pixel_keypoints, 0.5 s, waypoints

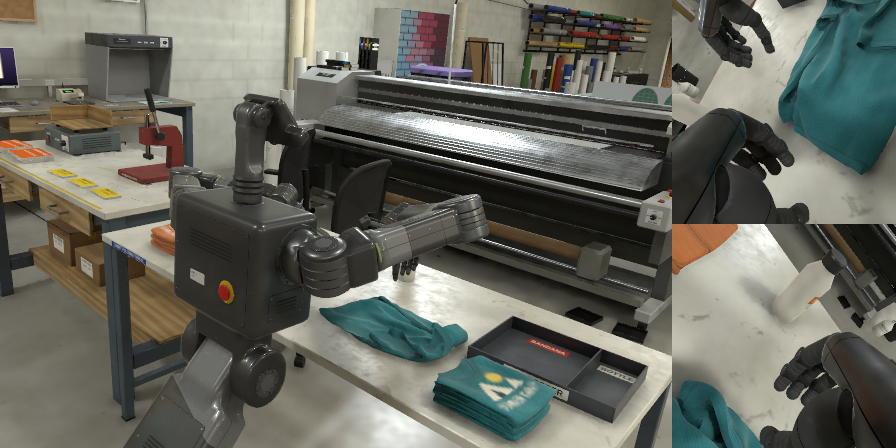R 177 142 1724, -6 95 31, 30 -28 91, 33, tips 15 23 125, 21 71 125, 4 71 126, -12 71 122, -27 74 109. L -55 122 1723, -6 95 32, -100 -4 -8, 35, tips 15 -22 124, 21 -72 126, 4 -72 125, -13 -73 121, -27 -75 109. Base. Camera 778, 6 -95 -31

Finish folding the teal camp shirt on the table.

R547535524539597524550588523t500499500i500500500m500500500r500500500l500500500 L474529486463584493482591479t500500500i500500500m500500500r500500500l500500500 B500500500
